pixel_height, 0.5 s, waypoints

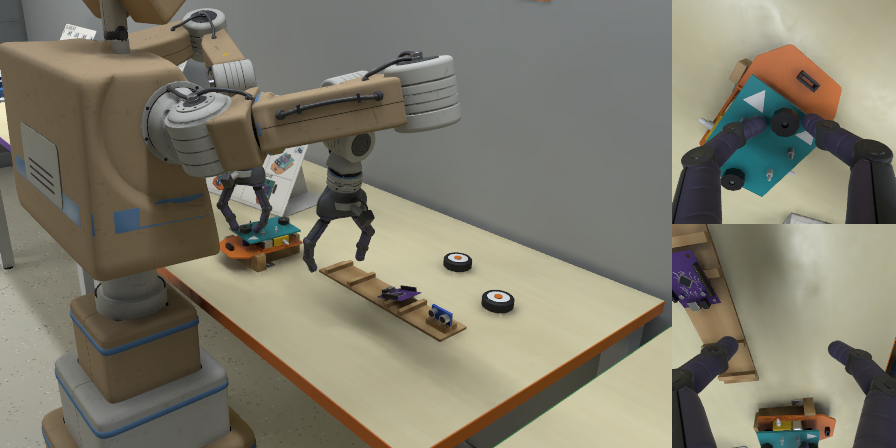R 8 508 1063, -7 99 12, -88 0 -48, 80, tips 0 -49 146, 0 48 147. L -184 532 1273, 0 100 0, -97 0 25, 31, tips 0 24 146, 0 -24 146. Base. Camera 613, 0 38 92, 100 -1 0

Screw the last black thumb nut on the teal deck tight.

R336258105500500500501t500500500i500500500 L244225080500477500497t500496500i500502500
